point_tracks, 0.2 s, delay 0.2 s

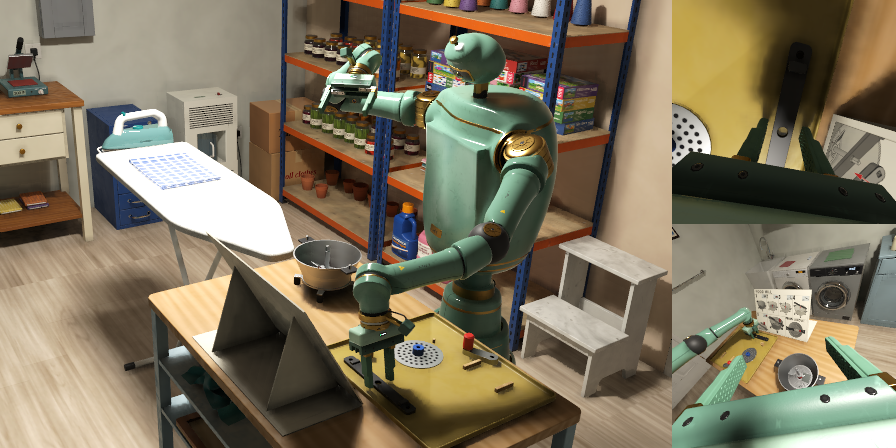R 20 -300 2021, -30 74 -60, -94 -11 33, 110. L 92 328 1646, 7 97 23, -83 19 -52, 44. Base. Camera 967, 4 -92 -39
0: (355.6, 79.5, 2.094)
1: (366.2, 109.8, 2.000)
2: (319.5, 107.0, 2.043)
10: (374.8, 324.0, 1.618)
11: (366.0, 381.4, 1.629)
12: (390.3, 372.7, 1.663)
base: (0.000, 0.000, 0.000)

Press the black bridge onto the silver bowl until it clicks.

0: (355.6, 79.5, 2.094)
1: (366.3, 109.8, 1.999)
2: (319.5, 107.0, 2.043)
10: (374.6, 326.0, 1.621)
11: (365.8, 383.4, 1.631)
12: (390.0, 374.8, 1.665)
